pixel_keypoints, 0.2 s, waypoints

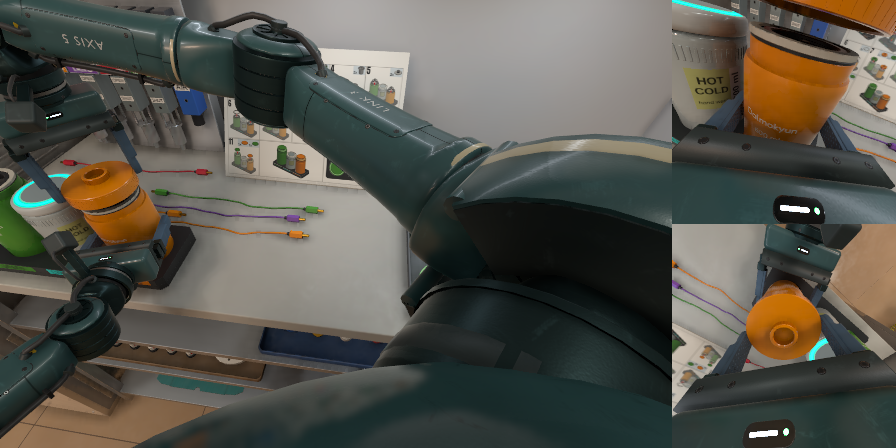R -356 -69 460, 0 70 71, -74 48 -47, 95. L -358 6 546, -22 -60 77, 98 -16 15, 93. Base. Head -48 46. Camera 480, 0 -70 -72

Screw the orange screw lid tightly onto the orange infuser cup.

R208313507298410501222453512 L275577500329497499268510502 E500500
